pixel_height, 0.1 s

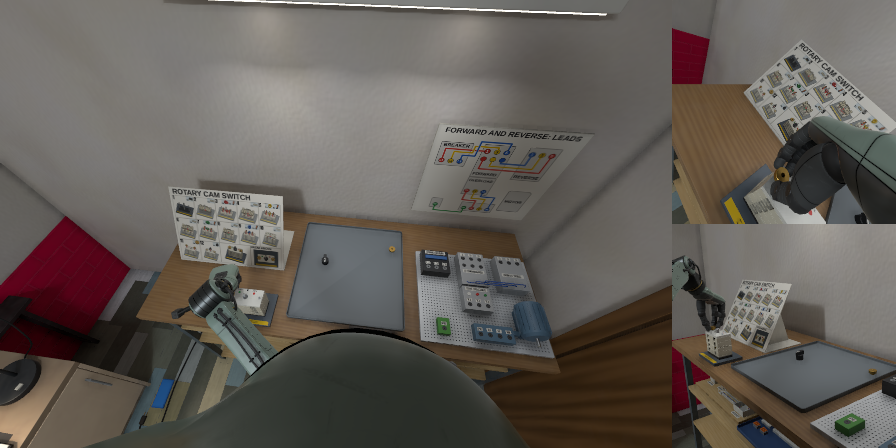R -344 842 367, 0 100 0, -26 0 96, 17, tips 20 38 148, 31 73 150, 8 74 150, -14 51 68. Base. Camera 952, 0 79 61, 100 0 0

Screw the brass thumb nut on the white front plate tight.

R229292109500515500485t502513496i499494498m500493497r500500500
